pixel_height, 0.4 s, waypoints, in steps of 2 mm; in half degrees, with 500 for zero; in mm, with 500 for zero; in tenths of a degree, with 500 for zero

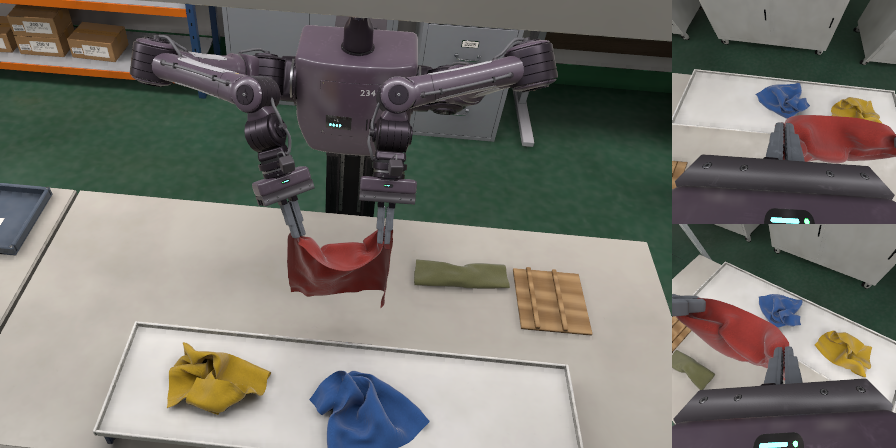R -49 934 878, 31 79 -53, -86 0 -50, 3. L 126 935 865, -5 77 -64, -100 0 8, 3. Base. Camera 2130, 2 72 69, 100 -3 0

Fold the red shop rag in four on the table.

R298230598500500500502 L384237598500500500501 B500492500
